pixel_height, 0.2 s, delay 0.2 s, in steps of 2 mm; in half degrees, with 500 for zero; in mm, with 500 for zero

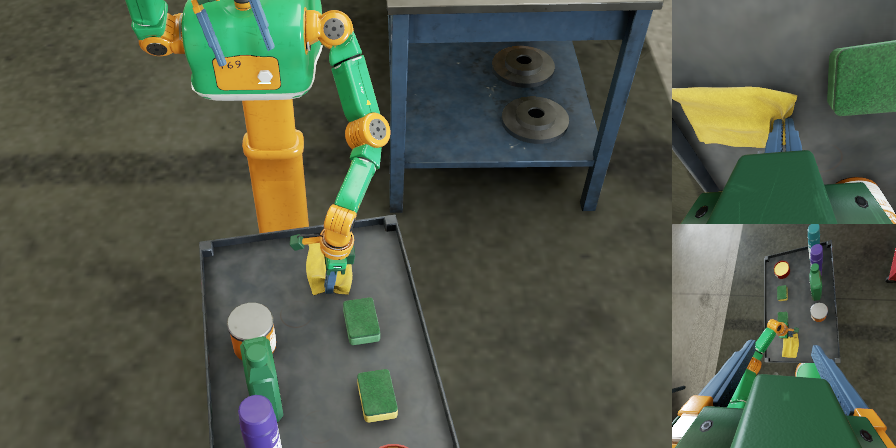R -191 858 1183, 30 87 -40, -95 31 -4, 80. L -69 1431 1107, -14 99 5, 11 7 -99, 4. Camera 2271, -3 74 67, 100 4 0

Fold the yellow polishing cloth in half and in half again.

R244051706500500500500 L328280425488500498503
